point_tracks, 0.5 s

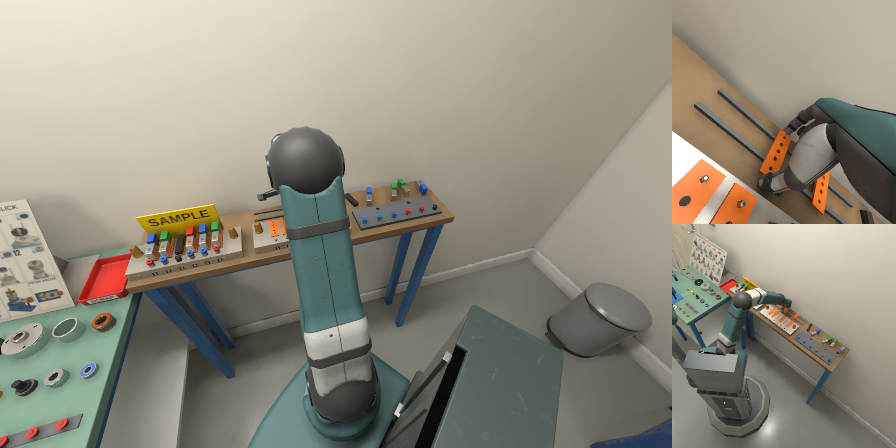R -169 -54 896, 1 72 69, -29 -66 69, 45, tips 15 5 124, 15 88 125, 6 44 69. Base. Head -53 44. Camera 600, 0 -72 -69
0: (281.4, 178.7, 0.813)
1: (288.1, 213.6, 0.874)
2: (285.1, 201.9, 0.919)
3: (0.015, 0.005, 0.124)
4: (0.015, 0.088, 0.125)
5: (0.006, 0.044, 0.069)
base: (0.000, 0.000, 0.000)
head: (-0.924, 0.768)

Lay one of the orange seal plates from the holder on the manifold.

0: (282.2, 170.4, 0.748)
1: (289.3, 207.2, 0.814)
2: (286.8, 197.7, 0.849)
3: (0.015, 0.014, 0.124)
4: (0.015, 0.080, 0.125)
5: (0.006, 0.045, 0.064)
